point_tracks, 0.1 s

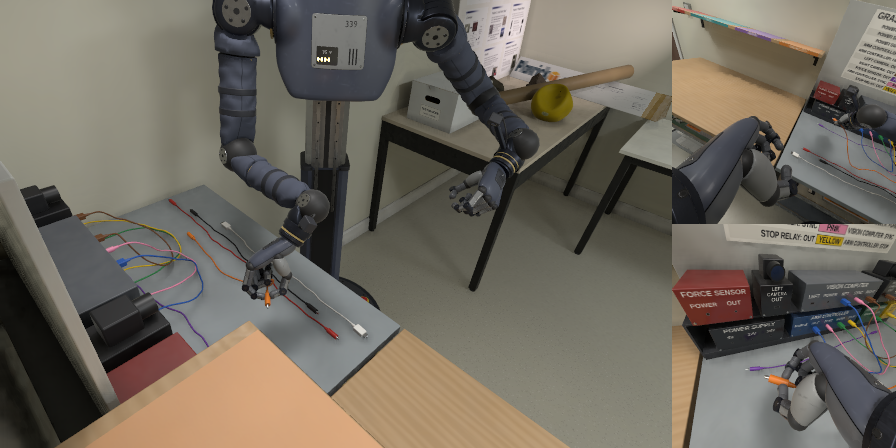R -147 162 853, 2 99 11, -99 4 -15, 1, tips 18 34 106, 19 56 108, 7 44 63, -11 43 56, -22 42 51. L 261 -47 924, -80 45 40, 8 -58 81, 13, tips 17 -27 107, 17 -67 108, 6 -44 74, -10 -40 66, -21 -39 60. Base. Camera 786, 6 -81 -59
0: (263.3, 243.6, 0.840)
1: (270.8, 299.2, 0.855)
2: (260.7, 299.9, 0.852)
3: (0.018, 0.034, 0.106)
4: (0.019, 0.056, 0.108)
5: (0.007, 0.044, 0.063)
6: (-0.011, 0.043, 0.056)
7: (-0.022, 0.042, 0.051)
10: (499.0, 176.5, 0.876)
11: (447.7, 198.8, 0.937)
12: (449.9, 206.6, 0.911)
13: (0.017, -0.027, 0.107)
14: (0.017, -0.067, 0.108)
15: (0.006, -0.044, 0.074)
16: (-0.010, -0.040, 0.066)
17: (-0.021, -0.039, 0.060)
base: (0.000, 0.000, 0.000)

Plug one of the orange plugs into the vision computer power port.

0: (256.6, 237.4, 0.838)
1: (260.7, 293.7, 0.852)
2: (250.9, 293.5, 0.851)
3: (0.018, 0.036, 0.105)
4: (0.019, 0.054, 0.107)
5: (0.007, 0.044, 0.066)
6: (-0.011, 0.042, 0.058)
7: (-0.021, 0.041, 0.053)
10: (499.1, 176.5, 0.876)
11: (447.7, 198.8, 0.938)
12: (450.0, 206.6, 0.911)
15: (0.006, -0.044, 0.075)
16: (-0.010, -0.040, 0.067)
